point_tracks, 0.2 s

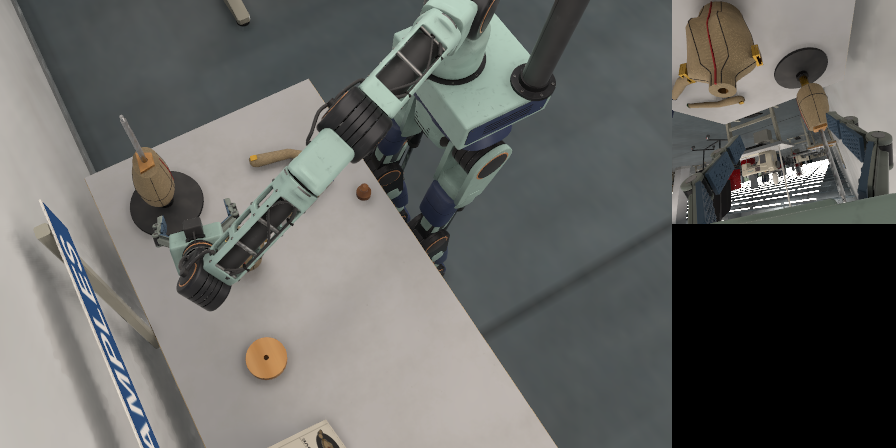R -284 -20 1232, -25 -43 87, -95 27 -14, 122. Base. Camera 1344, 1 -42 -91
0: (197.8, 239.6, 1.127)
1: (228.8, 203.4, 1.242)
2: (159.4, 222.4, 1.222)
base: (0.000, 0.000, 0.000)

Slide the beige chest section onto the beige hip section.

0: (213.6, 256.6, 1.121)
1: (244.4, 218.0, 1.234)
2: (174.4, 235.8, 1.215)
